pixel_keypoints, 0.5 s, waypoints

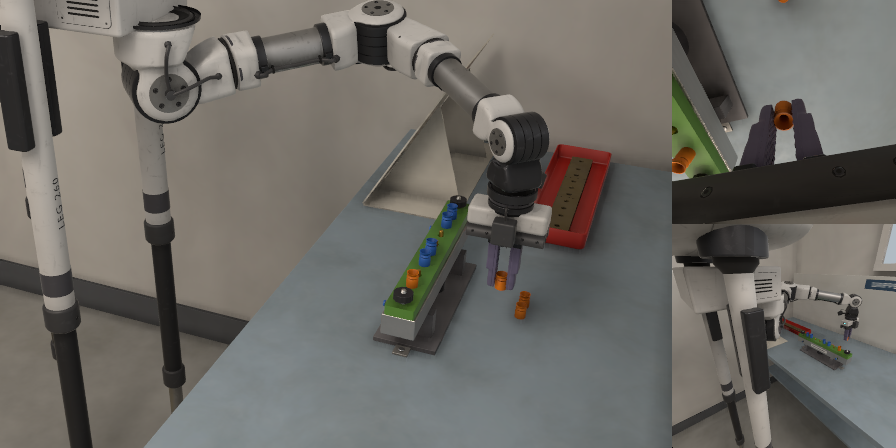R 245 80 1280, -1 88 48, 93 18 -31, 17. Base. Camera 797, 3 -88 -47

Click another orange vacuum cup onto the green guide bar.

R600428516588533513601537517 B500500500
